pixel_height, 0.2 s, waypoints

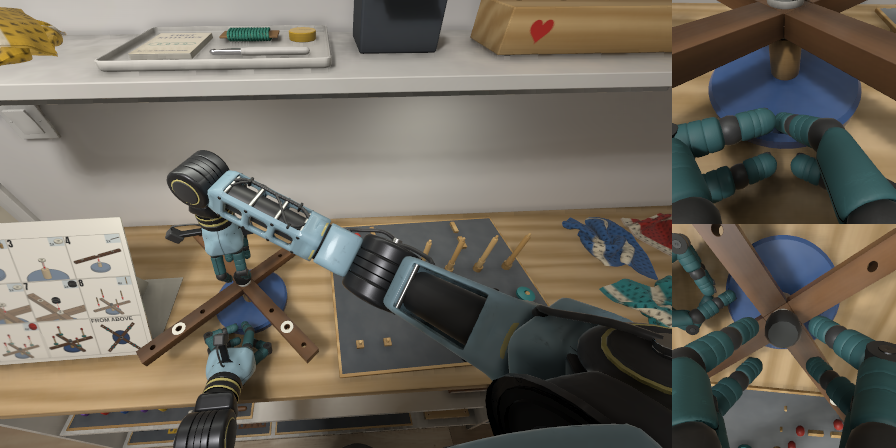R -205 475 342, 0 100 0, -23 0 97, 36, tips 18 -26 131, 19 26 131, -19 26 131, -19 -26 131. L -199 592 260, -6 40 92, 100 1 6, 0, tips 1 0 132, 19 -13 105, -19 -13 106, -19 13 105. Base. Head -24 46. Camera 625, 0 72 70, 100 0 0

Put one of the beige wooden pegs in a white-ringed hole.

R236264148t500500500i500500500m500500500r500500500 L244327029499500500503t497507501i500500500m500500500r500500500 B500500500
